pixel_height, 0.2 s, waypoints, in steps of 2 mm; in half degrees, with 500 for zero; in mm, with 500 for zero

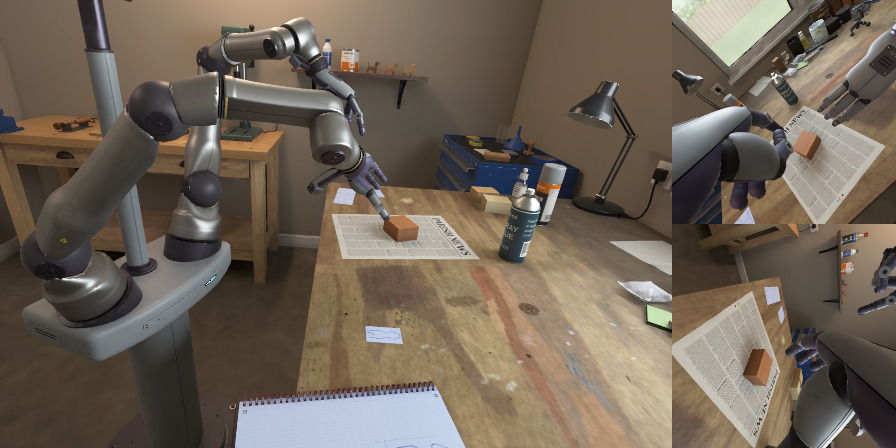R 122 304 803, 67 74 10, -9 -6 99, 106, tips 17 -25 128, 30 128 130, 5 129 130, -19 129 126. L 13 177 1005, 0 100 0, -98 0 19, 0, tips 36 -86 104, 29 -124 132, 6 -28 84, -11 -25 77. Camera 1365, 3 41 91, 100 -6 0

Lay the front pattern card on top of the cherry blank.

R375202538502515513500t500499499i500500500m500500500r500500500 L336128594500500500500t500500501i500500500m500500500r500500500
